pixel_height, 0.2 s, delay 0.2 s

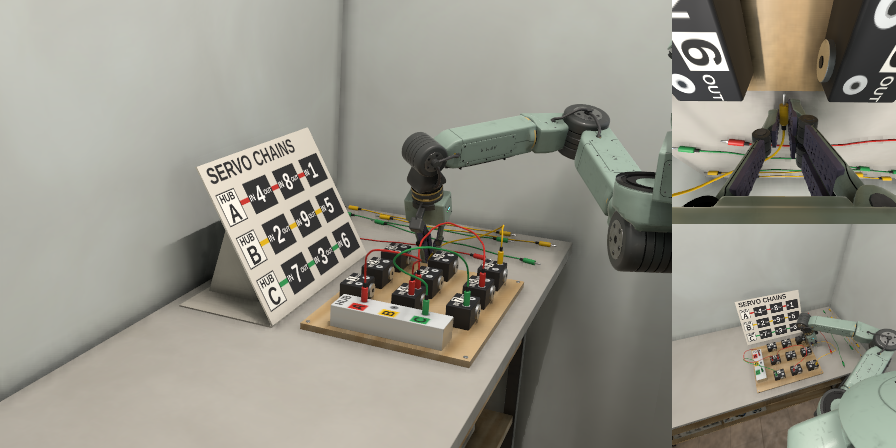R 222 575 1636, 16 93 34, -91 0 42, 10. Base. Camera 604, 1 30 95, 100 -3 0

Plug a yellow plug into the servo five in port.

R430252028500500501497 B500500500
